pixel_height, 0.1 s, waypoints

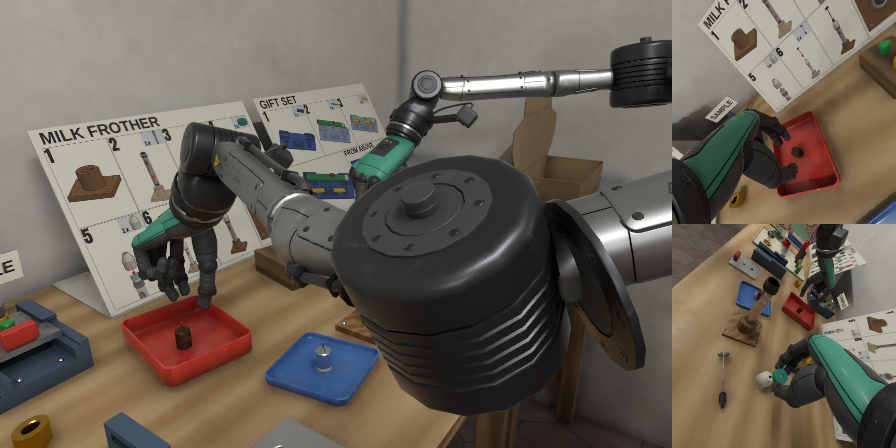R 68 280 776, 0 100 0, -78 0 -62, 17, tips 15 29 124, 24 62 126, 6 62 125, -10 43 56, -22 41 51. L -190 299 582, 0 100 0, 78 0 -62, 36, tips 15 -21 124, 24 -73 126, 6 -72 125, -10 -40 66, -21 -39 60. Base. Camera 383, -1 34 94, 100 2 0

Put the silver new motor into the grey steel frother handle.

R382222102500501500486t502517495i498488496m500493497r500500500l501499501 L209291090500502499501t499500501i500500500m500500500r500500500l501500499 B500500500
